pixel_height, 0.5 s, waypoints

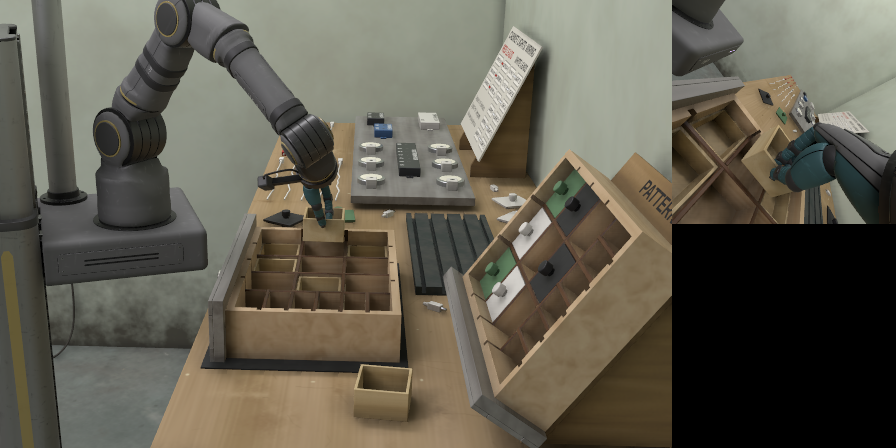R -17 473 1424, 16 97 17, 4 -17 98, 0, tips 13 34 104, 18 43 106, 2 45 105. Base. Camera 593, 0 32 95, 100 -1 0

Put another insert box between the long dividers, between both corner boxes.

R321222114500500500501t508536476i497471481m502486492
